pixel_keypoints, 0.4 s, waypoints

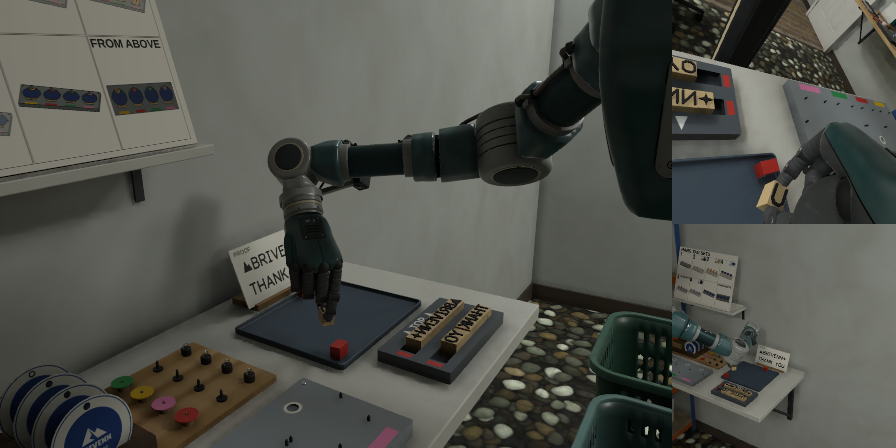R -16 124 800, 2 96 28, 28 27 -92, 10, tips 15 29 124, 15 63 125, 7 45 63, -10 42 57, -22 40 52. Base. Camera 412, -3 -96 -29

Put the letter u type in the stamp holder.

R499507490501619485501628495t500509497i501491498m500500500r500500499l500501499 B500500500
